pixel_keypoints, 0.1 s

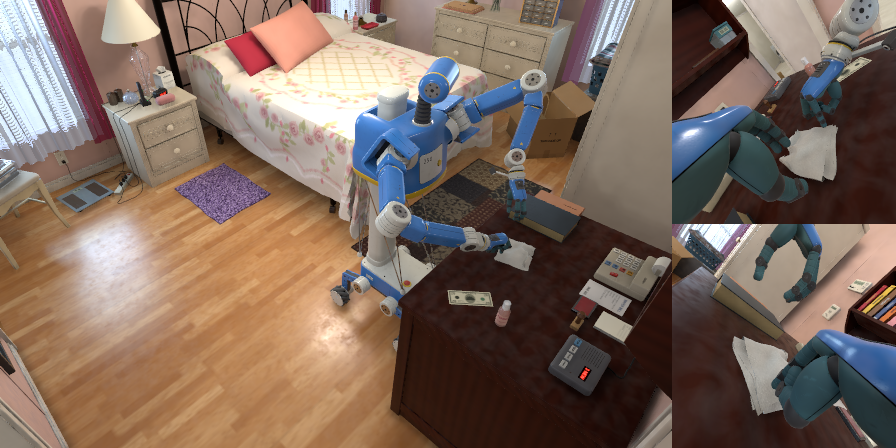R 655 110 1762, 44 60 67, 86 -50 -11, 0, tips 21 44 80, 18 48 125, 6 44 75. L 714 -42 1797, -2 86 50, -13 -50 86, 50, tips 15 -14 124, 21 -77 125, 4 -80 125. Base. Camera 2121, -2 -75 -66

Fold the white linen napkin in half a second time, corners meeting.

R657516504661544504665540504t500500500i500500500m500500500 L687452489674486489683497496t500496500i500503500m500502500 B500500500
